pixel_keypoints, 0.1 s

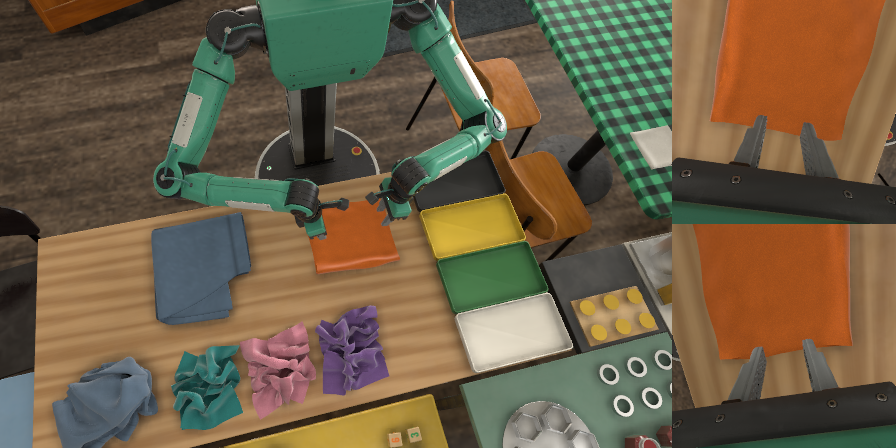R -45 13 1292, 17 36 92, 24 89 -39, 40. L 136 -25 1313, -23 45 86, -25 -88 40, 37. Base. Camera 1293, 3 -41 -91

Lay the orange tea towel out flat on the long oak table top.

R473477499480485500486517498 L560449499542468499548494499 B500500500
